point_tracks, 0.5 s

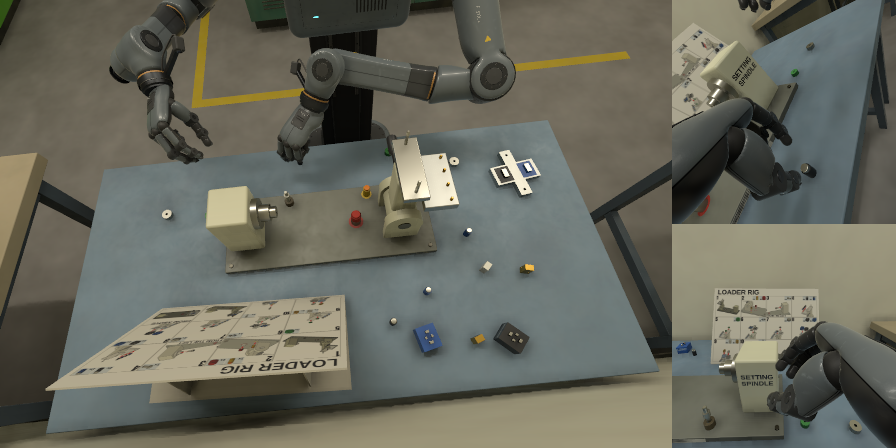R -288 -162 696, 62 60 51, -25 76 -59, 29, tips 17 24 124, 26 69 125, 6 70 125, -13 40 66. L -99 -182 836, 0 42 91, 62 -71 33, 20, tips 17 -21 123, 26 -72 125, 6 -43 75, -13 -41 66. Base. Camera 752, -5 -39 -92
0: (147.5, 101.8, 0.634)
1: (204.5, 139.3, 0.710)
2: (193.1, 153.8, 0.681)
3: (0.017, 0.024, 0.124)
4: (0.026, 0.069, 0.125)
5: (0.006, 0.070, 0.125)
6: (-0.013, 0.040, 0.066)
10: (290.0, 118.2, 0.728)
11: (301.2, 146.7, 0.843)
12: (290.8, 156.7, 0.830)
13: (0.017, -0.021, 0.123)
14: (0.026, -0.072, 0.125)
15: (0.006, -0.043, 0.075)
16: (-0.013, -0.041, 0.066)
base: (0.000, 0.000, 0.000)

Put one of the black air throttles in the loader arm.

0: (147.5, 102.0, 0.634)
1: (204.5, 139.5, 0.710)
2: (193.0, 154.0, 0.681)
6: (-0.013, 0.041, 0.066)
10: (291.9, 126.4, 0.765)
11: (302.8, 152.7, 0.880)
12: (292.7, 162.2, 0.867)
